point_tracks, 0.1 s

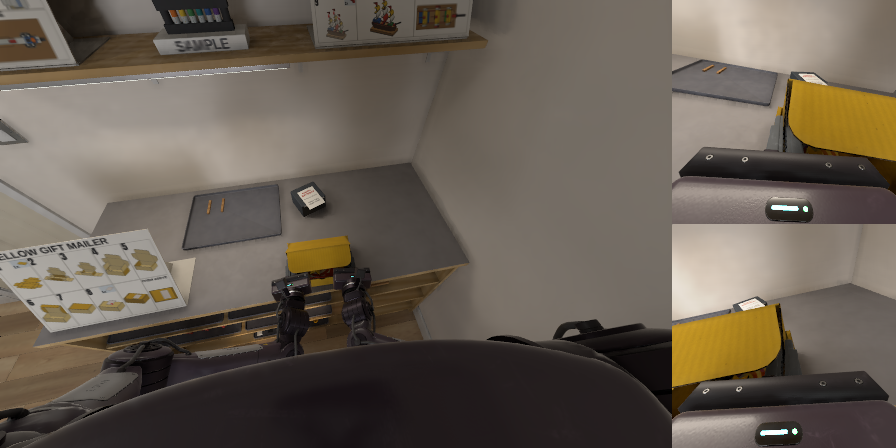R 41 106 757, -7 -62 78, 100 -1 9, 3. L -151 130 746, -19 -61 77, 97 -22 7, 3. Base. Head -9 54. Camera 1606, 0 -58 -81
0: (351.8, 284.1, 0.663)
1: (343.8, 254.5, 0.756)
2: (350.5, 254.4, 0.758)
10: (291.4, 292.7, 0.654)
11: (293.1, 261.2, 0.747)
12: (286.5, 262.8, 0.745)
base: (0.000, 0.000, 0.000)
head: (-0.150, 0.950)

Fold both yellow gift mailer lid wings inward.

0: (351.9, 288.1, 0.675)
1: (343.5, 256.7, 0.761)
2: (350.5, 256.5, 0.764)
10: (292.6, 296.8, 0.666)
11: (294.0, 263.7, 0.753)
12: (286.9, 265.3, 0.751)
